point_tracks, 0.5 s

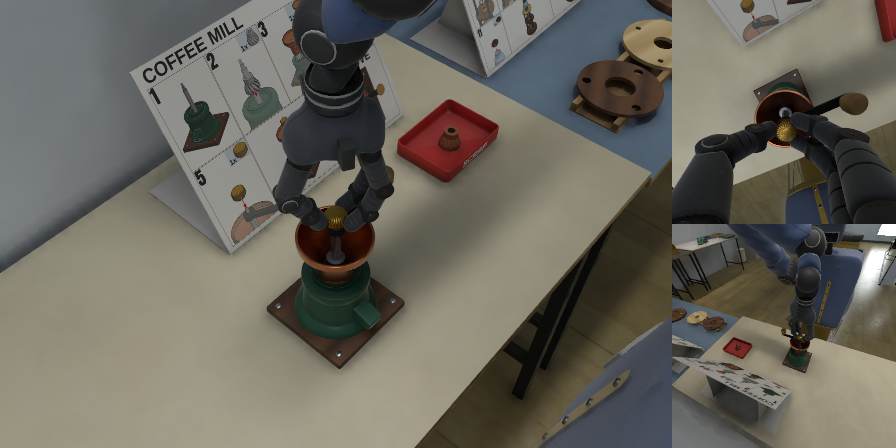R -3 -13 875, 0 64 77, 95 -24 21, 15, tips 0 -20 176, 15 17 177, -15 18 178. Camera 873, 0 -64 -77
0: (332.8, 139.0, 0.783)
1: (318.6, 215.5, 0.871)
2: (346.3, 208.7, 0.878)
3: (0.000, -0.020, 0.176)
4: (0.015, 0.017, 0.177)
5: (-0.015, 0.018, 0.178)

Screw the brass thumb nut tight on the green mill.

0: (333.3, 139.1, 0.782)
1: (324.8, 213.1, 0.873)
2: (341.5, 210.4, 0.876)
3: (0.000, 0.003, 0.166)
4: (0.015, 0.002, 0.171)
5: (-0.015, 0.000, 0.171)
